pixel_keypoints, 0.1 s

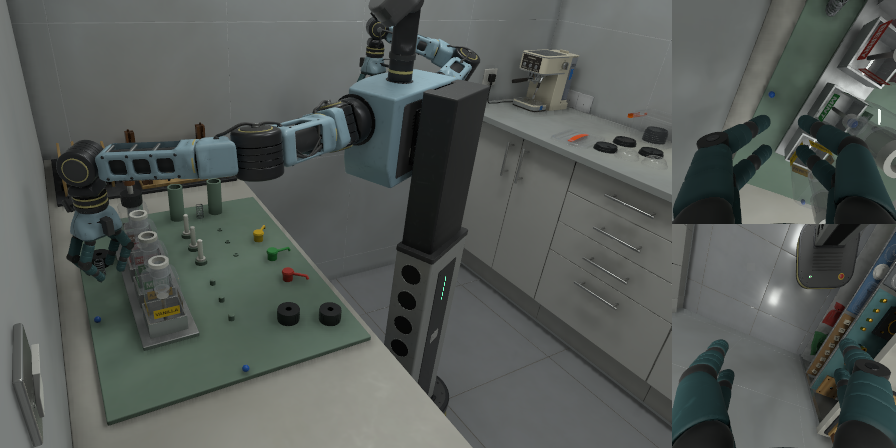R 118 -430 1734, -6 87 48, -60 35 -72, 112, tips 19 -66 131, 19 66 131, -19 66 131, -19 -66 131. L -456 85 1008, -5 87 49, 57 -38 73, 28, tips 19 22 131, 19 -22 131, -19 -21 131, -19 22 131. Base. Camera 736, 6 -87 -48

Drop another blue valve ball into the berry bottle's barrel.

R537255500 L254527517275594517251614512t500500500i500499500m500500500r500500499 B500500500
